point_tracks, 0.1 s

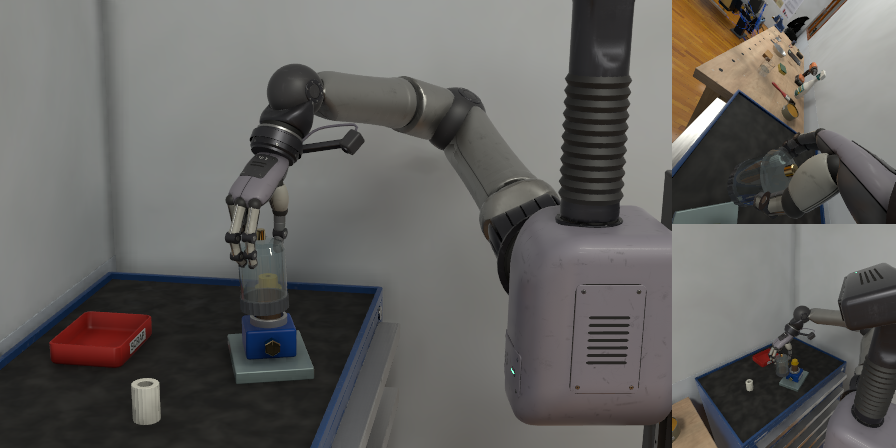R -88 33 1252, 1 96 28, -52 25 -82, 50, tips 13 7 104, 20 69 105, 6 70 105, -8 36 47. Base. Camera 532, 0 -97 -25
0: (258.1, 151.9, 1.219)
1: (278.0, 242.6, 1.281)
2: (243.8, 258.3, 1.224)
3: (0.013, 0.007, 0.104)
4: (0.020, 0.069, 0.105)
5: (0.006, 0.070, 0.105)
6: (-0.008, 0.036, 0.047)
base: (0.000, 0.000, 0.000)

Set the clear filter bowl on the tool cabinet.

0: (259.7, 195.7, 1.211)
1: (282.2, 291.1, 1.254)
2: (239.5, 297.5, 1.230)
3: (0.014, 0.024, 0.103)
4: (0.019, 0.062, 0.104)
5: (0.006, 0.060, 0.103)
